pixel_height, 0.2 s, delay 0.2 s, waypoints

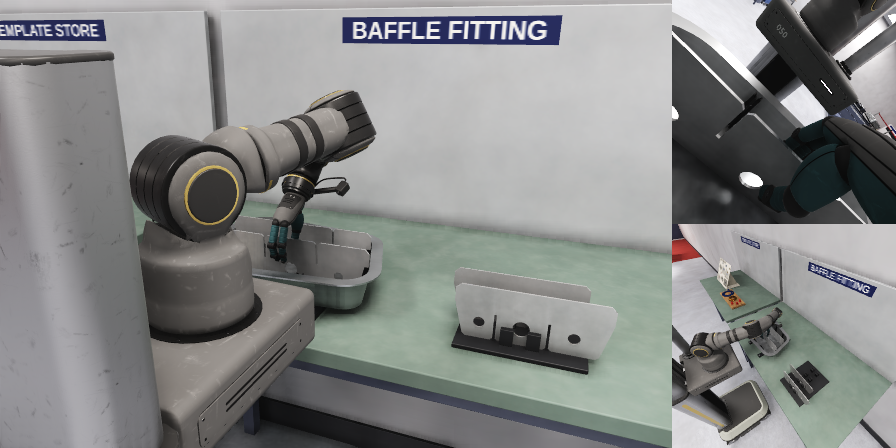R -98 412 979, -8 99 -8, -46 -11 -88, 24, tips 13 21 104, 20 58 105, 6 57 105. Base. Camera 483, 0 34 94, 100 0 0

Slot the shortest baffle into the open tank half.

R284239099500500500499t500500500i500500500m499500500 B500501500
